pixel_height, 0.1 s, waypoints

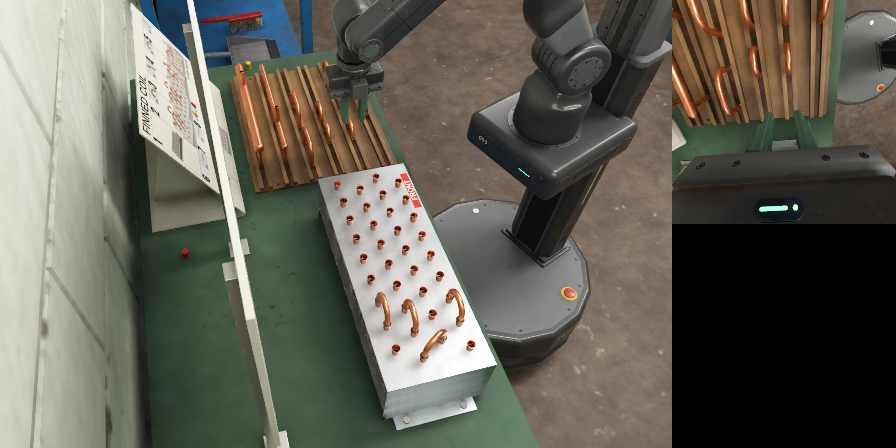R 44 809 941, 1 100 0, 97 -1 26, 26. Base. Camera 926, 1 78 62, 100 -1 0

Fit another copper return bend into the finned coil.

R349107087501501502500 B500501500
